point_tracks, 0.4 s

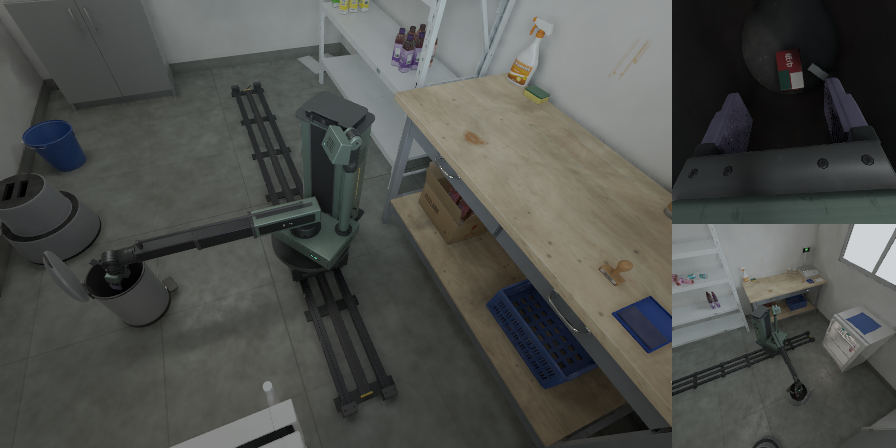R -996 256 1513, -28 58 77, 3 -79 61, 72. Base. Camera 1697, 5 -61 -79
0: (113.6, 265.9, 1.421)
1: (115.5, 287.3, 1.485)
2: (124.0, 269.5, 1.541)
base: (0.000, 0.000, 0.000)

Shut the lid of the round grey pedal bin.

0: (114.5, 266.2, 1.420)
1: (113.0, 289.9, 1.474)
2: (123.6, 267.9, 1.544)
